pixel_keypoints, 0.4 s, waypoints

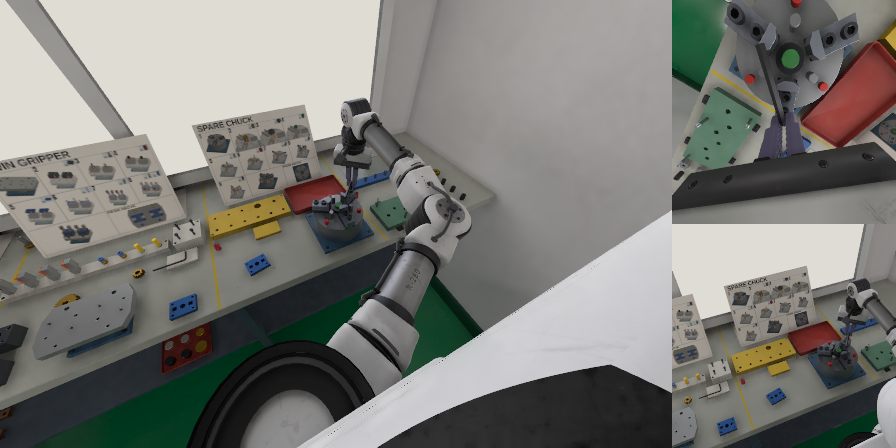R 52 -141 752, 0 66 75, -96 -20 18, 7. Base. Head -26 49. Camera 1474, 0 -66 -75

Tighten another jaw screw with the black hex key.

R516390504516438505511437503 B500500500
